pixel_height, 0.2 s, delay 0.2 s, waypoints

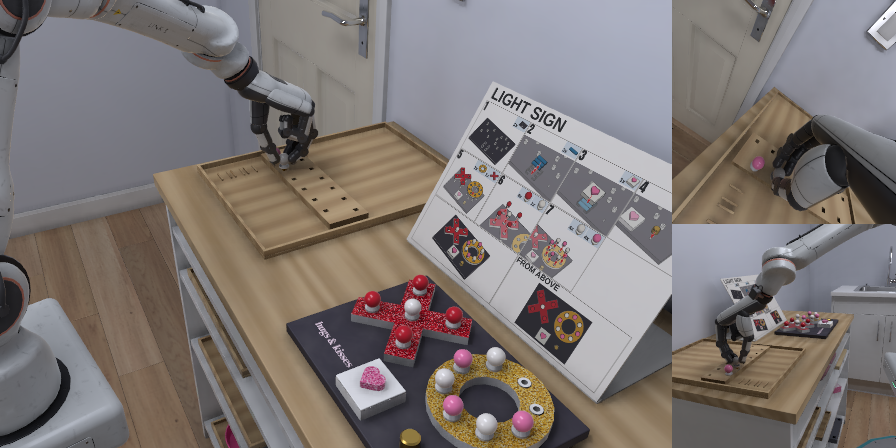R -104 583 1155, 0 100 0, 88 0 47, 12, tips 21 49 176, 34 83 178, 9 82 178, -14 60 80, -31 59 73. Base. Camera 639, 0 54 84, 100 0 0

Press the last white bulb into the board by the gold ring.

R282147068500498501489t501520493i498490496m500491496r500502499l501500500 B500500500
